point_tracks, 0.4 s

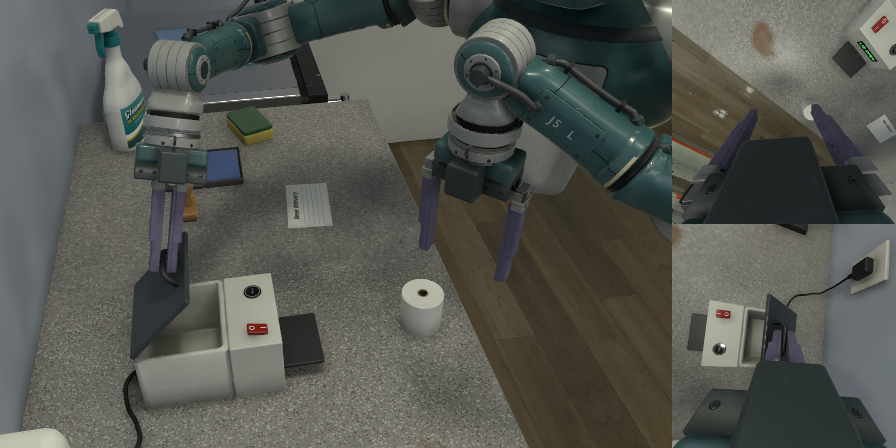R -206 45 811, -12 98 14, -95 -7 -30, 8. L 140 32 746, 0 78 63, -83 -36 44, 80. Camera 1647, 0 -78 -63
0: (170.2, 160.6, 0.795)
1: (173.8, 261.5, 0.816)
2: (150.0, 260.3, 0.807)
10: (477.5, 160.6, 0.670)
11: (422.5, 235.7, 0.768)
12: (505.5, 269.9, 0.724)

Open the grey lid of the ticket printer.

0: (164.2, 161.4, 0.792)
1: (165.9, 262.4, 0.813)
2: (143.5, 261.0, 0.806)
10: (477.3, 160.5, 0.670)
11: (422.3, 235.7, 0.767)
12: (505.4, 269.9, 0.723)
